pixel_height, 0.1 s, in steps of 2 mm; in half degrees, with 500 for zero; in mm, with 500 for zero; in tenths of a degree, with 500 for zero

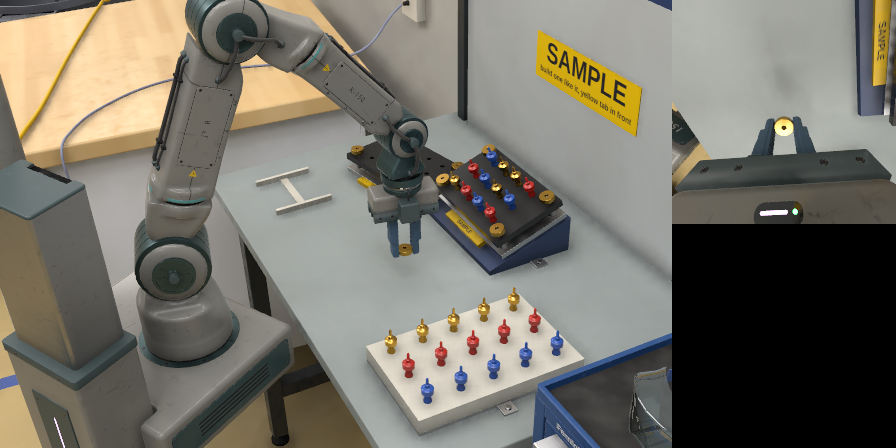R 52 904 1281, 0 100 -1, 98 0 22, 24. Base. Camera 1782, -4 55 83, 100 7 0

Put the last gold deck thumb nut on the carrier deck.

R403218446500467501476
